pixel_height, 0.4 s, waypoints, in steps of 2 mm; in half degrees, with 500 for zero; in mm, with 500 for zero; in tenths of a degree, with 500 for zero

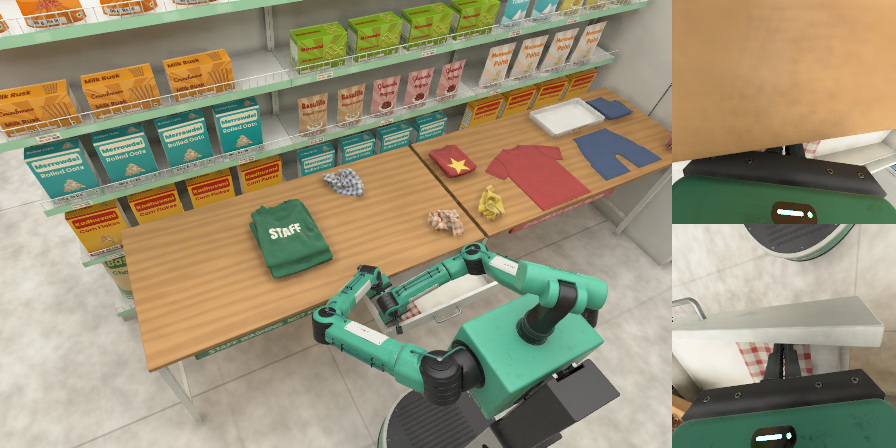R 328 1630 830, 34 92 19, -84 39 -38, 4. L 274 1629 936, 39 92 8, 82 -39 43, 5. Base. Camera 2359, 3 77 63, 100 -4 0

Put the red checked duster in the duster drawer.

R396318363500500499498 L382295363501500500498
